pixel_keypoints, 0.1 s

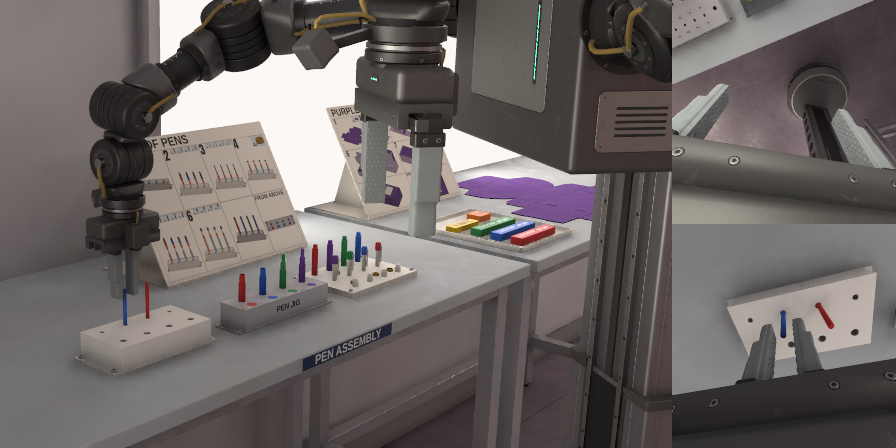R -334 102 1594, -3 97 25, 64 -17 75, 20. L 52 -16 858, -3 97 25, -29 -25 93, 110. Base. Camera 1465, 3 -97 -25

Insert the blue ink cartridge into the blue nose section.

R288485500285597505294592496 L567260501 B500500500
